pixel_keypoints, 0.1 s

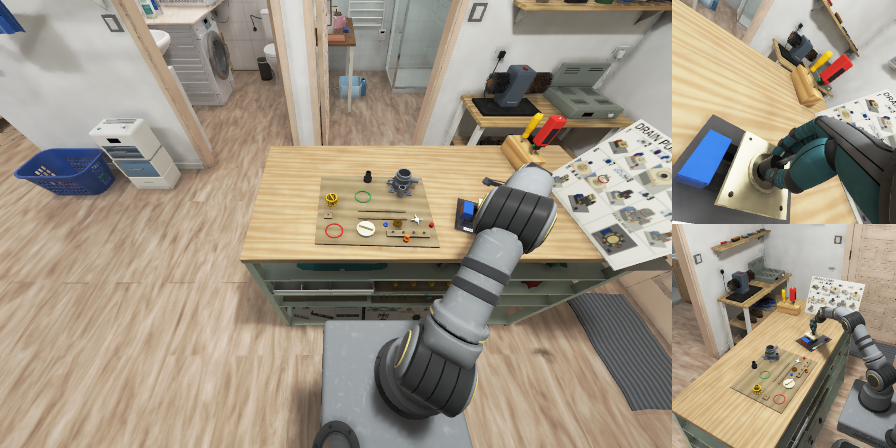R 533 -69 776, -1 59 80, 66 -60 45, 15, tips 13 25 105, 20 53 105, 5 53 106. Base. Head 0 53. Camera 678, 0 -60 -80

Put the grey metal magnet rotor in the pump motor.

R683428505659472509661466501t500509497i499495498m501495498 B500500500 E501500
